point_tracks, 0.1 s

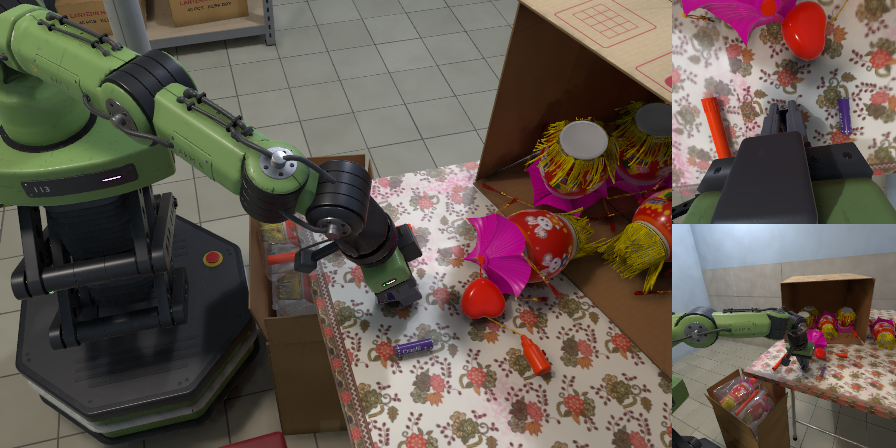R 95 87 826, 41 51 75, 23 74 -63, 13. Camera 704, 0 -65 -76
0: (373.2, 244.7, 0.735)
1: (402.2, 278.2, 0.836)
2: (409.6, 297.9, 0.815)

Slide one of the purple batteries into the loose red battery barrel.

0: (375.6, 237.9, 0.733)
1: (406.0, 275.8, 0.830)
2: (410.6, 287.9, 0.817)
